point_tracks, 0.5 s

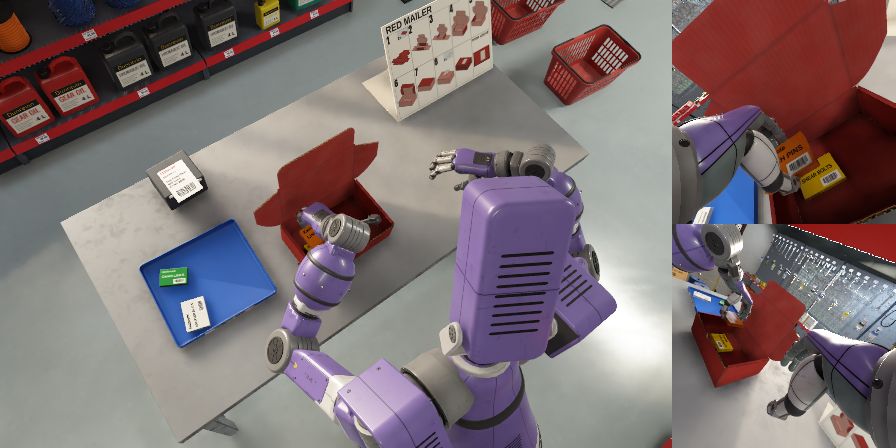R 276 -109 1208, -38 30 88, -87 -44 -23, 58, tips 15 11 125, 21 83 125, 4 83 125, -13 84 122. L -40 14 1221, -8 41 91, 61 74 -28, 53, tips 15 -12 124, 21 -79 125, 4 -80 125, -12 -80 122. Base. Camera 1235, 6 -43 -90
0: (475.8, 159.7, 1.103)
1: (458.0, 186.6, 1.217)
2: (432.6, 172.5, 1.199)
3: (0.015, 0.011, 0.125)
4: (0.021, 0.083, 0.125)
5: (0.004, 0.083, 0.125)
6: (-0.013, 0.084, 0.122)
10: (321.7, 207.7, 1.112)
11: (327.8, 239.2, 1.211)
12: (310.6, 217.8, 1.232)
13: (0.015, -0.012, 0.124)
14: (0.021, -0.079, 0.125)
15: (0.004, -0.080, 0.125)
16: (-0.012, -0.080, 0.122)
base: (0.000, 0.000, 0.000)

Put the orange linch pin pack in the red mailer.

0: (475.8, 159.7, 1.103)
1: (458.0, 186.7, 1.217)
2: (432.6, 172.5, 1.199)
3: (0.015, 0.011, 0.124)
4: (0.020, 0.083, 0.125)
5: (0.003, 0.084, 0.126)
10: (348.4, 192.2, 1.137)
11: (350.3, 222.0, 1.238)
12: (336.8, 205.3, 1.254)
13: (0.015, -0.035, 0.121)
14: (0.021, -0.066, 0.123)
15: (0.004, -0.072, 0.123)
16: (-0.012, -0.077, 0.122)
